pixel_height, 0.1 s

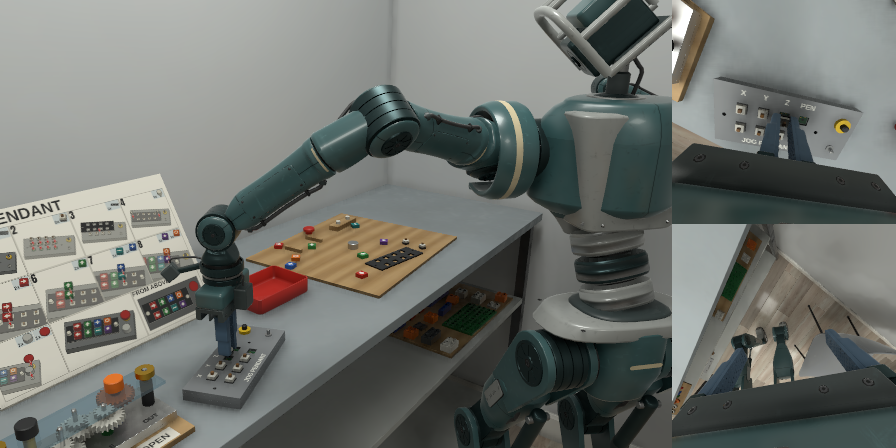R 662 344 1420, 0 100 0, 98 0 18, 110. L -181 502 834, 0 100 0, 24 0 97, 12. Base. Camera 549, 0 33 95, 100 0 0

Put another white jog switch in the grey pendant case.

L227346042500500501488 B500500500
